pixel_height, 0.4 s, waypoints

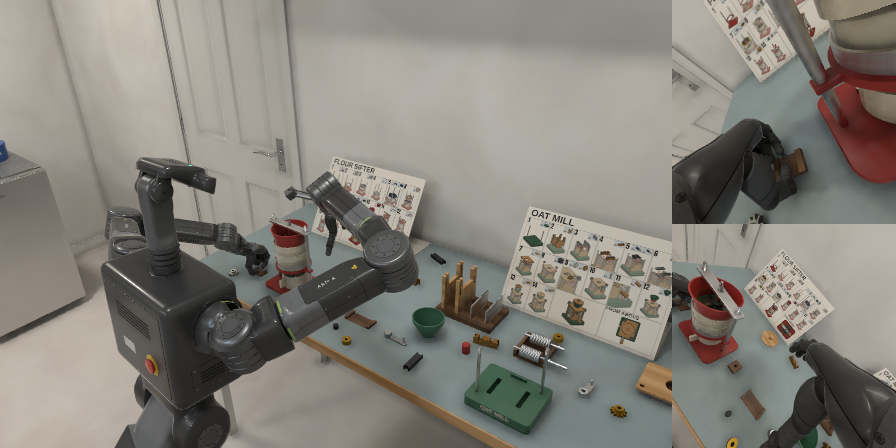R -38 719 1299, -2 100 -1, 34 1 94, 96, tips 13 -27 114, 21 122 114, 4 122 115, -13 123 111, -29 119 91. L -322 993 1608, 3 100 4, -54 5 -84, 7, tips 18 -32 106, 18 -64 108, 7 -44 74, -10 -41 66, -21 -39 59. Base. Camera 991, -3 46 89, 100 6 0

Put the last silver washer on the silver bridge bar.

R337240272t502499499i500500499m500500500r500500500l500500500 L258271000500500500501t500502501i500500500m500500500r500500500l500500500 B500500500
